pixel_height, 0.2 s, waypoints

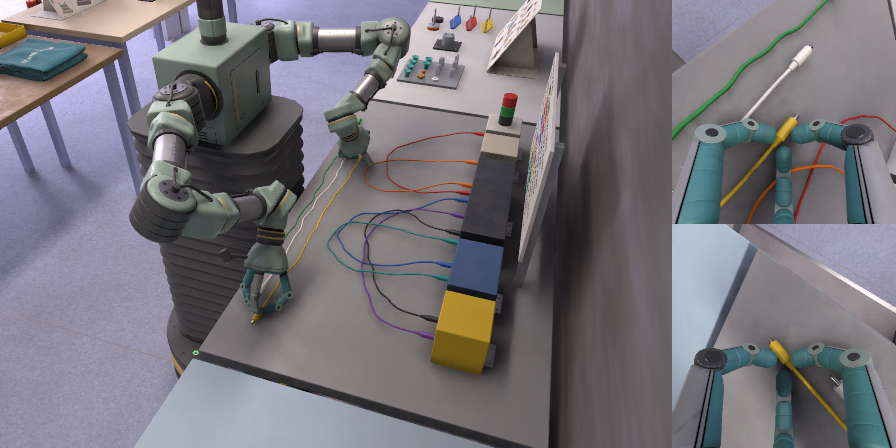R -156 887 809, -14 81 -57, 19 59 79, 18, tips 0 -17 132, 15 8 133, -15 8 133. L 87 886 1448, 29 81 51, 39 -59 71, 19, tips 0 17 132, 15 -9 132, -15 -9 133. Base. Camera 896, 0 62 78, 100 -1 0

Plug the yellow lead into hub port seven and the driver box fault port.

R259312005500500500501t500500501i500500500m499500500 L361156005500500500500t500500500i500500500m500500500 B500500500
